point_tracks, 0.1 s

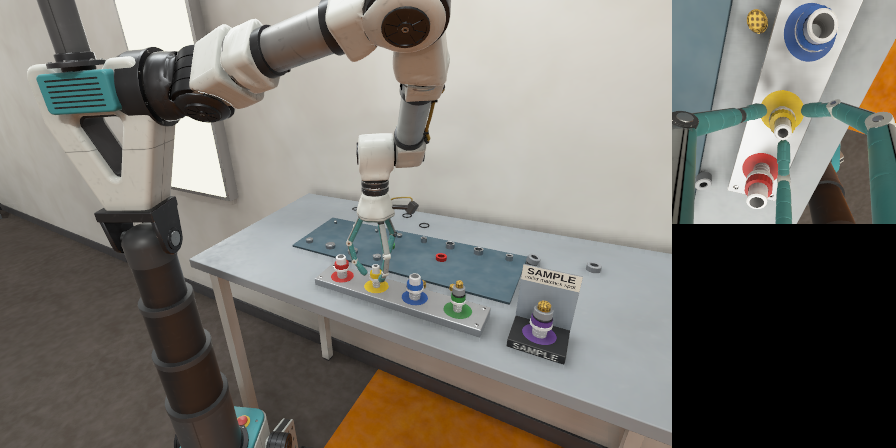R 98 115 913, 6 91 40, -70 33 -63, 44, tips 0 -28 200, 25 14 199, -25 14 200. Base. Camera 561, -8 -90 -42
0: (374.8, 225.4, 0.865)
1: (383.8, 265.4, 0.934)
2: (367.0, 276.1, 0.893)
3: (0.000, -0.028, 0.200)
4: (0.025, 0.014, 0.199)
5: (-0.025, 0.014, 0.200)
base: (0.000, 0.000, 0.000)

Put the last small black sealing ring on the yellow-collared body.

0: (375.0, 223.7, 0.863)
1: (384.0, 263.9, 0.932)
2: (367.2, 274.5, 0.891)
